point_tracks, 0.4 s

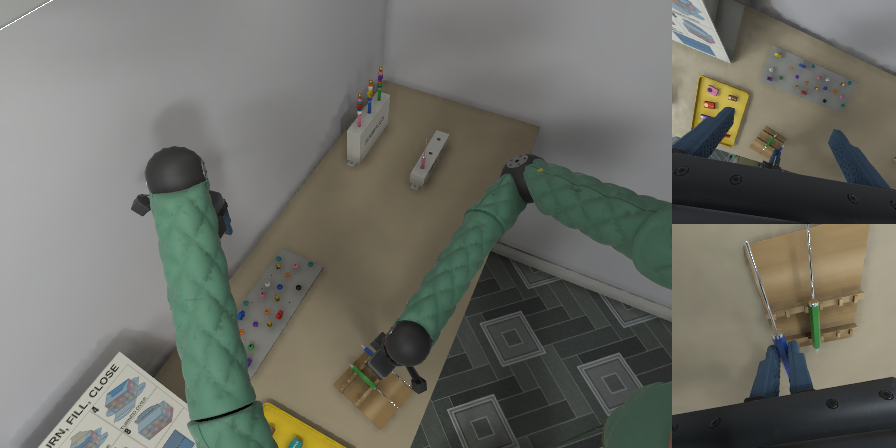R 102 320 1080, -19 42 89, -68 60 -42, 11. L -231 55 845, 2 60 80, 33 -76 56, 110. Base. Camera 1123, -2 -60 -80
0: (393.5, 349.9, 0.974)
1: (382.5, 353.9, 1.087)
2: (374.0, 363.5, 1.074)
10: (192.2, 212.2, 0.749)
11: (226.4, 226.0, 0.881)
12: (192.0, 282.0, 0.808)
base: (0.000, 0.000, 0.000)

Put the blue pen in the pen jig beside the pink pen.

0: (397.4, 321.5, 0.977)
1: (388.8, 330.3, 1.089)
2: (383.2, 340.3, 1.077)
10: (192.4, 212.0, 0.749)
11: (226.6, 225.8, 0.881)
12: (192.2, 281.8, 0.808)
